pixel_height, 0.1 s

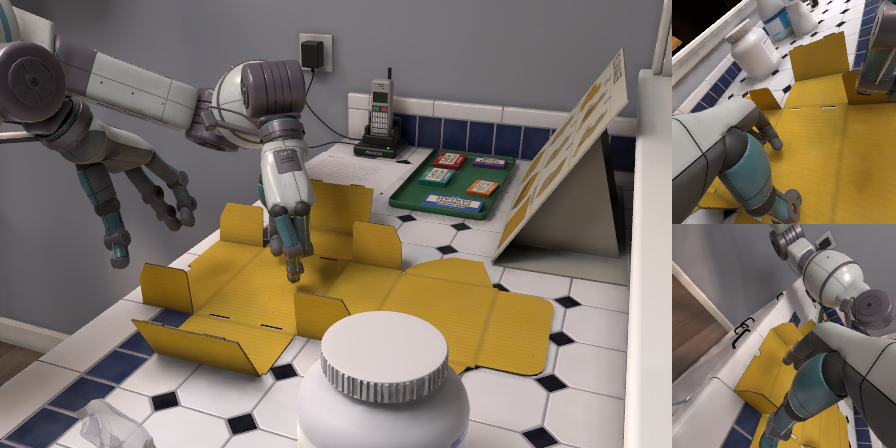R -241 365 790, 34 93 -13, 35 0 94, 106, tips 21 -6 153, 29 120 156, 6 121 154. L -74 444 869, 0 100 0, -34 0 94, 42, tips 22 -14 148, 22 -100 149, 8 -54 93. Base. Camera 474, 0 41 91, 100 0 0

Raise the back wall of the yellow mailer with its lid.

R150245092500500500486t500507501i500496498m500489500 L285261027500500500504t499503505i500498505m500500500 B500500500
